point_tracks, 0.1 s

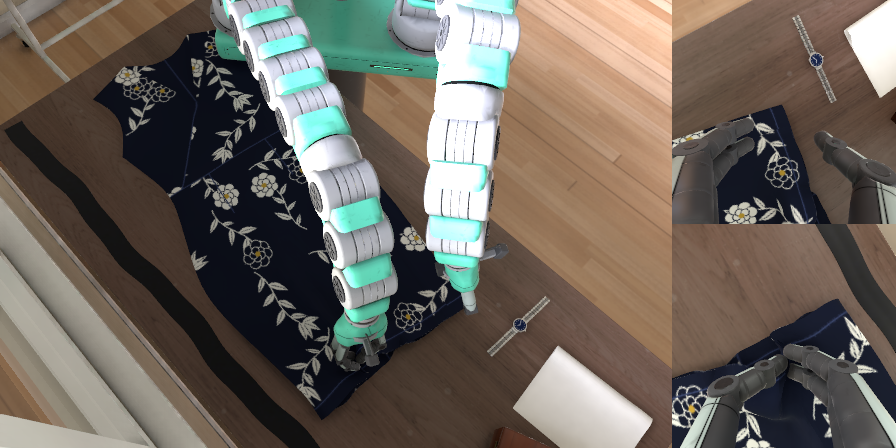R 41 252 1052, -1 69 73, -96 19 -20, 0, tips 0 -5 142, 12 8 145, -12 8 144. L 239 122 1063, 22 46 86, 18 84 -50, 65, tips 0 42 146, 12 -41 147, -12 -41 147. Camera 1878, 2 -42 -91
0: (360.0, 321.9, 0.965)
1: (362.2, 356.3, 1.054)
2: (352.0, 358.9, 1.050)
3: (0.000, -0.005, 0.142)
4: (0.012, 0.008, 0.145)
5: (-0.012, 0.008, 0.144)
10: (459.1, 261.7, 0.960)
11: (467.9, 308.1, 1.042)
12: (454.6, 267.4, 1.085)
13: (0.000, 0.042, 0.146)
14: (0.012, -0.041, 0.147)
15: (-0.012, -0.041, 0.147)

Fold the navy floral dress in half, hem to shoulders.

0: (360.1, 322.6, 0.966)
1: (362.2, 356.9, 1.055)
2: (352.1, 359.5, 1.051)
3: (0.000, 0.011, 0.133)
4: (0.012, -0.008, 0.138)
5: (-0.012, -0.005, 0.138)
10: (460.9, 261.0, 0.966)
11: (467.6, 305.7, 1.050)
12: (453.7, 268.0, 1.089)
13: (0.000, 0.037, 0.146)
14: (0.012, -0.036, 0.147)
15: (-0.012, -0.036, 0.147)
